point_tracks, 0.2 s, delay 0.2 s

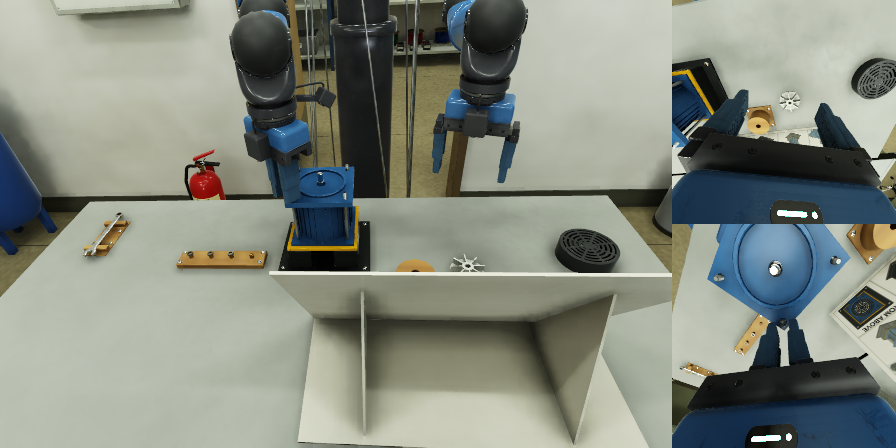R -80 -54 638, 6 77 63, 70 41 -58, 16. L 223 -94 661, 6 78 63, 92 20 -33, 94. Camera 525, -6 -78 -63
0: (273.7, 120.2, 0.563)
1: (278.5, 185.8, 0.649)
2: (292.7, 193.9, 0.628)
10: (480.4, 97.0, 0.586)
11: (504.4, 172.1, 0.642)
12: (434.0, 162.0, 0.680)

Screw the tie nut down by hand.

0: (275.6, 120.5, 0.561)
1: (277.3, 188.5, 0.642)
2: (297.2, 192.1, 0.630)
10: (480.4, 97.1, 0.586)
11: (504.5, 172.2, 0.642)
12: (434.0, 162.1, 0.680)
